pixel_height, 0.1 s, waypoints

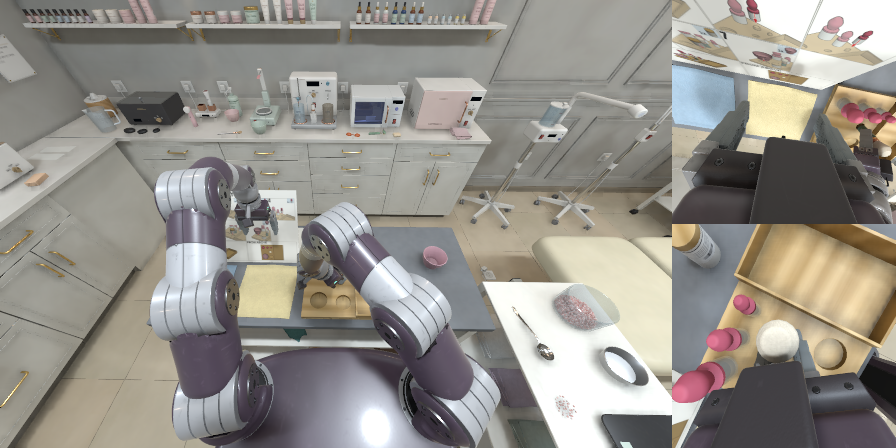R 13 735 400, 40 87 28, 59 0 -81, 25. L -263 600 508, 0 100 0, 100 0 0, 94. Base. Head 0 48. Camera 804, 0 75 67, 100 0 0

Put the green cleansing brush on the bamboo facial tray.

R338278055500499500490 L260229204500500500500 B500500500 E498500
